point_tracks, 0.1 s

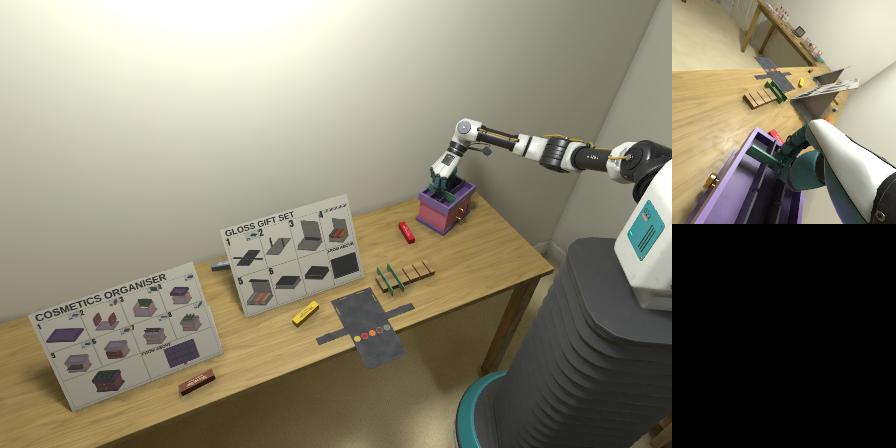R 390 -123 1613, -1 74 67, -71 46 -53, 0, tips 14 39 124, 23 52 125, 6 52 125, -10 43 55, -22 42 51. Base. Camera 1981, -2 -72 -69
0: (447.9, 161.8, 1.533)
1: (443.5, 188.1, 1.619)
2: (440.3, 190.4, 1.608)
3: (0.014, 0.039, 0.124)
4: (0.023, 0.052, 0.125)
5: (0.006, 0.052, 0.125)
6: (-0.010, 0.043, 0.055)
7: (-0.022, 0.042, 0.051)
base: (0.000, 0.000, 0.000)

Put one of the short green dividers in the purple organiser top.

0: (448.0, 161.8, 1.535)
1: (443.5, 188.1, 1.620)
2: (440.3, 190.4, 1.610)
3: (0.017, 0.056, 0.118)
4: (0.021, 0.043, 0.121)
5: (0.005, 0.044, 0.121)
6: (-0.011, 0.044, 0.055)
